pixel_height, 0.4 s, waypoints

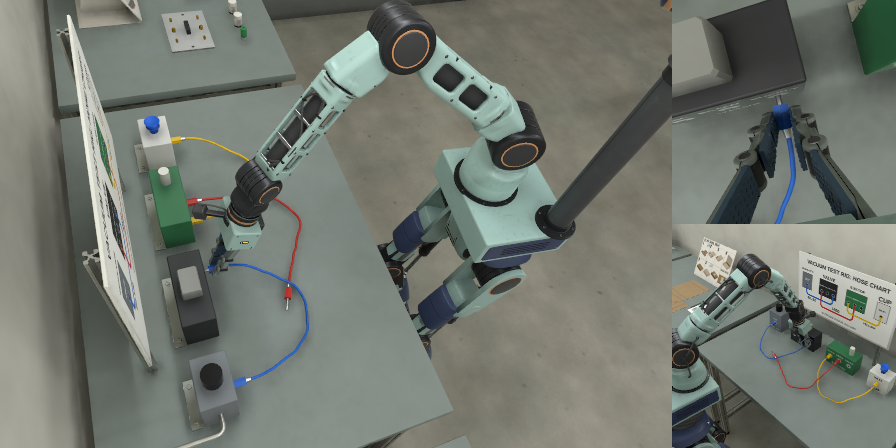R -136 993 545, -31 94 -11, -35 -1 94, 16. Camera 1061, 11 82 56, 99 -13 0

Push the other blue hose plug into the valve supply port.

R212264068499500501484
